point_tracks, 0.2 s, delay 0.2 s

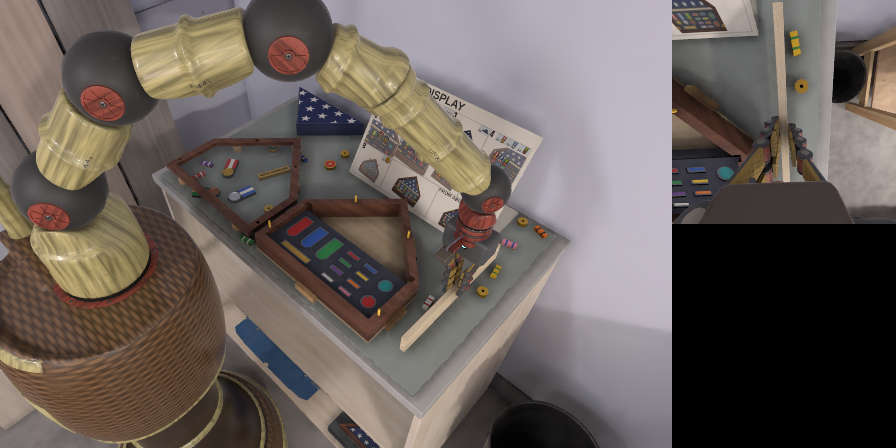R 253 128 1002, 1 67 74, 71 52 -48, 11. Base. Camera 909, 0 -67 -74
0: (466.6, 247.5, 0.914)
1: (449.5, 279.7, 1.010)
2: (461.9, 288.3, 0.995)
base: (0.000, 0.000, 0.000)

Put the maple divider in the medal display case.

0: (446.6, 209.9, 0.882)
1: (432.9, 249.3, 0.973)
2: (442.1, 253.2, 0.966)
